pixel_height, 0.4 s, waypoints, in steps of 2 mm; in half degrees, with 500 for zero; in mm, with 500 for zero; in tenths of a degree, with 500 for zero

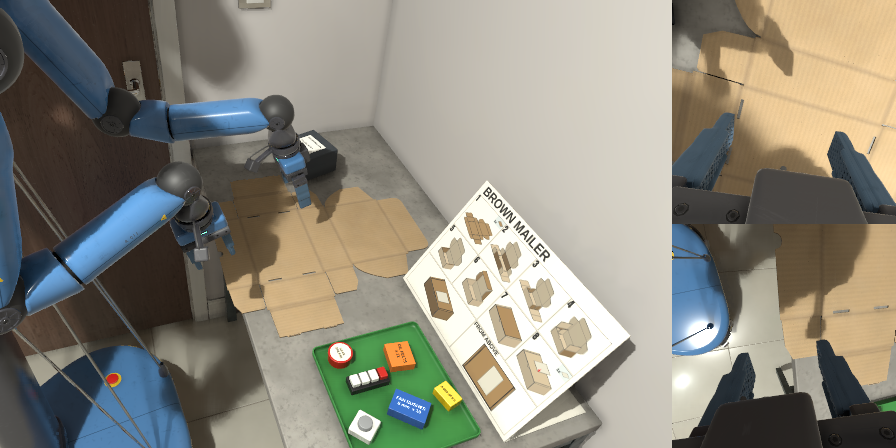R -178 788 770, 16 96 23, 87 -24 43, 60. L -23 800 1014, 22 97 11, 42 0 -91, 90. Base. Camera 1726, 6 66 75, 100 -9 0

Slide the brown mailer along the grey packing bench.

R214253468500500500500 L297188463500500500500 B478536436
